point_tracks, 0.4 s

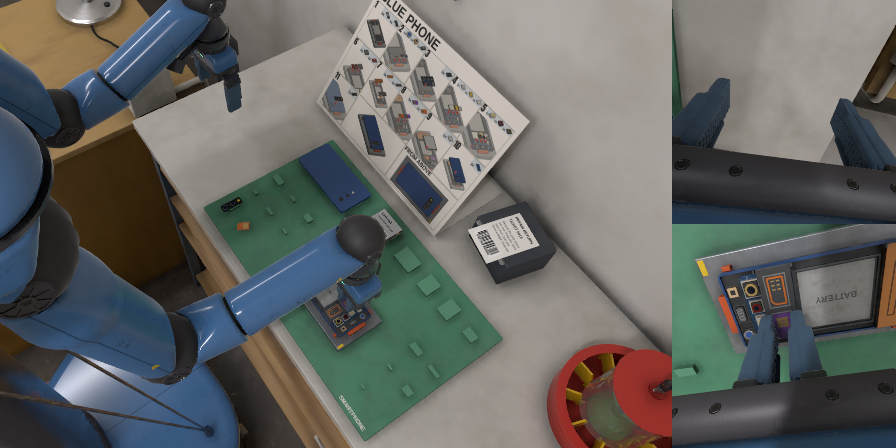R 24 136 1107, -6 51 86, -57 -72 39, 14. L -234 -272 1229, -5 49 87, -63 -69 36, 94. Base. Camera 1069, 6 -50 -86
0: (353.8, 268.9, 1.004)
1: (353.8, 305.5, 1.101)
2: (342.8, 291.0, 1.114)
10: (210.9, 42.9, 1.125)
11: (203.0, 70.5, 1.249)
12: (234.6, 105.3, 1.209)
base: (0.000, 0.000, 0.000)

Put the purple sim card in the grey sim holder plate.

0: (353.3, 269.3, 1.006)
1: (355.7, 308.8, 1.099)
2: (340.2, 288.3, 1.118)
10: (211.0, 42.9, 1.125)
11: (203.0, 70.5, 1.250)
12: (234.6, 105.2, 1.209)
